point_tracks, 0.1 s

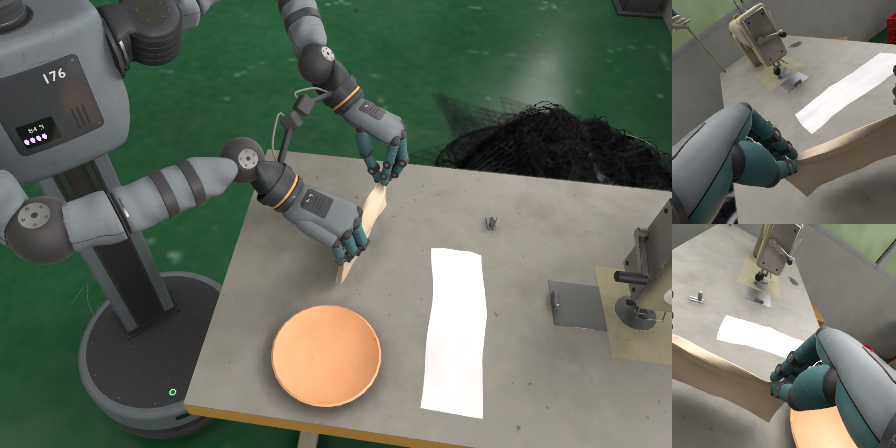R 22 28 841, 27 55 79, 88 19 -43, 0, tips 15 38 125, 22 51 126, 4 52 125, -12 47 122, -27 49 109. L 84 -84 933, 13 80 58, -91 -13 39, 0, tips 14 -36 126, 22 -50 125, 4 -51 126, -12 -47 122, -27 -49 109. Camera 782, 1 -63 -77
0: (327.8, 195.8, 0.746)
1: (343.5, 239.4, 0.845)
2: (354.8, 242.0, 0.836)
3: (0.015, 0.038, 0.125)
4: (0.022, 0.051, 0.126)
5: (0.004, 0.052, 0.125)
6: (-0.012, 0.047, 0.122)
7: (-0.027, 0.049, 0.109)
10: (376.9, 112.3, 0.863)
11: (377.4, 174.9, 0.937)
12: (388.2, 176.0, 0.929)
13: (0.014, -0.036, 0.126)
14: (0.022, -0.050, 0.125)
15: (0.004, -0.051, 0.126)
16: (-0.012, -0.047, 0.122)
17: (-0.027, -0.049, 0.109)

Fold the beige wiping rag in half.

0: (327.7, 196.1, 0.746)
1: (343.3, 239.7, 0.845)
2: (354.6, 242.3, 0.837)
3: (0.016, 0.054, 0.120)
4: (0.021, 0.042, 0.123)
5: (0.004, 0.049, 0.124)
6: (-0.012, 0.048, 0.122)
10: (376.9, 112.5, 0.863)
11: (377.4, 175.0, 0.937)
12: (388.2, 176.1, 0.929)
13: (0.016, -0.053, 0.119)
14: (0.021, -0.041, 0.122)
15: (0.004, -0.048, 0.124)
16: (-0.012, -0.048, 0.122)
